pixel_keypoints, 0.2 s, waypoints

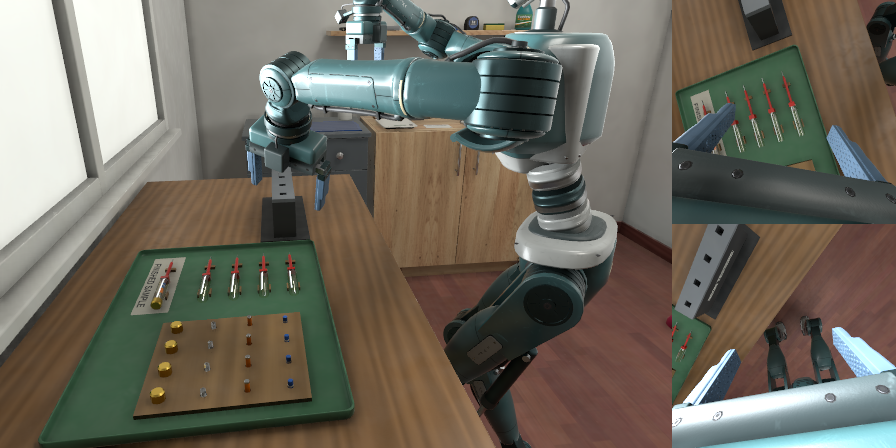R 72 -353 1162, 0 93 38, 55 -32 77, 110. L -81 -59 820, -8 66 75, 90 37 -23, 110. Base. Camera 442, 0 -93 -38

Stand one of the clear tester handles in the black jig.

R530197500 L452373506489468517415443497
